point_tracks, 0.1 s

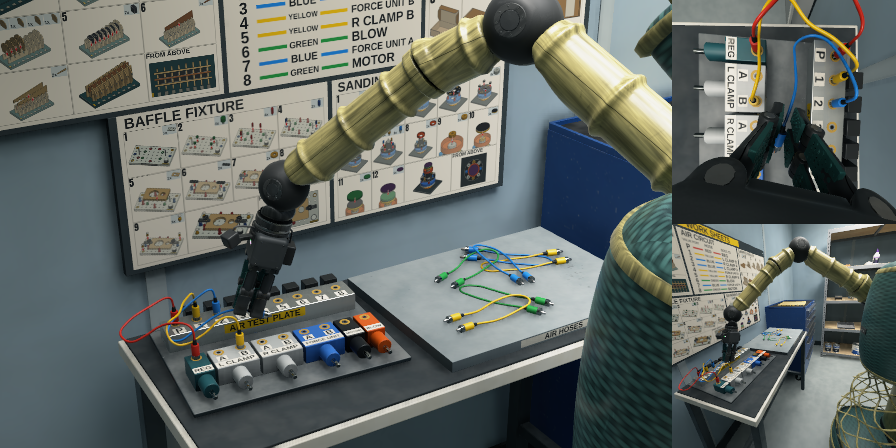R -153 141 1719, -29 89 34, -18 -40 90, 13. Base. Camera 931, -2 -91 -41
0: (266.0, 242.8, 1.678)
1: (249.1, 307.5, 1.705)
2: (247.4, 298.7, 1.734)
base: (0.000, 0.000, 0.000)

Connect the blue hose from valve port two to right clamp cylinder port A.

0: (276.5, 245.6, 1.666)
1: (250.0, 306.5, 1.696)
2: (250.3, 299.2, 1.720)
